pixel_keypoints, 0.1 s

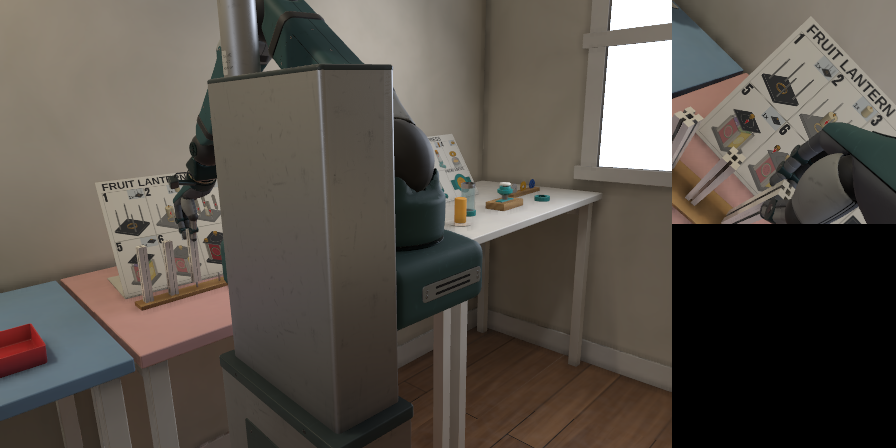R -347 24 1194, 5 97 24, -66 -15 74, 14, tips 15 31 125, 21 61 126, 4 60 126. Base. Camera 437, -4 -97 -24

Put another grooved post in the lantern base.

R346413492354489496351488487t500507498i500496499m500497499
